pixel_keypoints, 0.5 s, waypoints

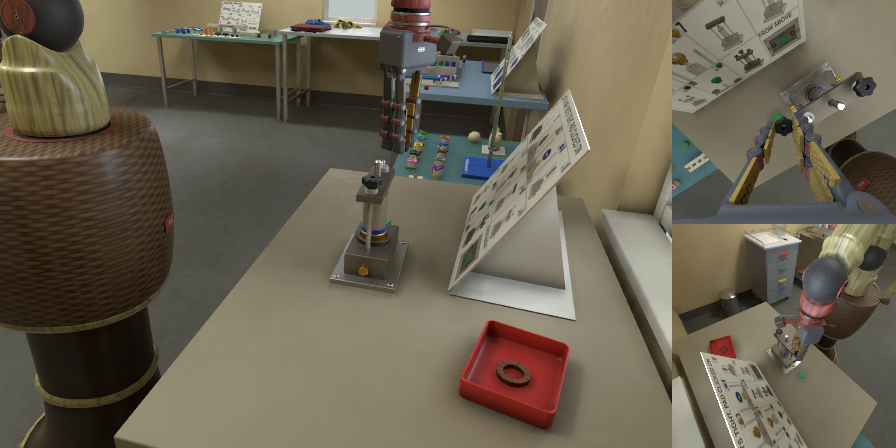R 113 -150 886, -2 89 45, -73 29 -62, 27. Base. Camera 1263, 3 -90 -44

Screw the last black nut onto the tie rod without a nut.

R552261456550367461544376455 B500500500
